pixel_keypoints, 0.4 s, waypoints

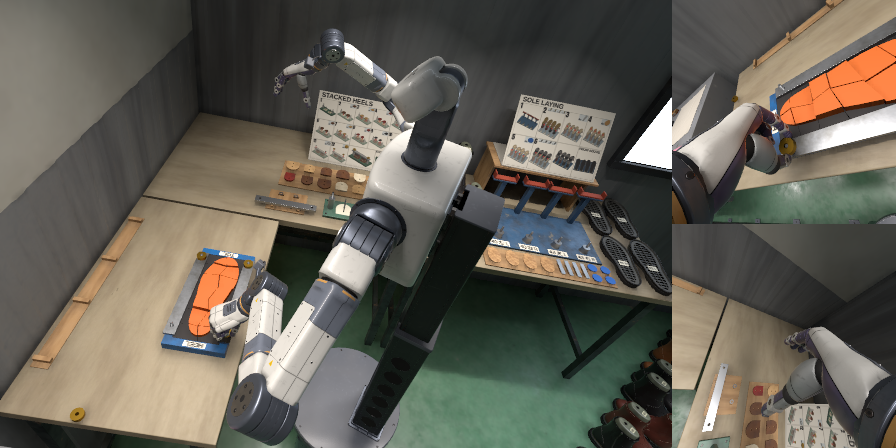R -141 -406 1329, -16 72 68, -89 -41 22, 96, tips 15 -12 123, 21 106 124, 4 106 125, -13 107 122, -28 104 102. L -298 287 1114, -16 72 68, 98 2 21, 10, tips 6 -29 124, 23 -63 126, 7 -45 70, -10 -42 62, -22 -41 56. Camera 1066, 16 -72 -68

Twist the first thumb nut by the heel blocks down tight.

R459257500471321500440302500 L389619501393657500386657502t495490499i504509498m500500499r500500500l500500499
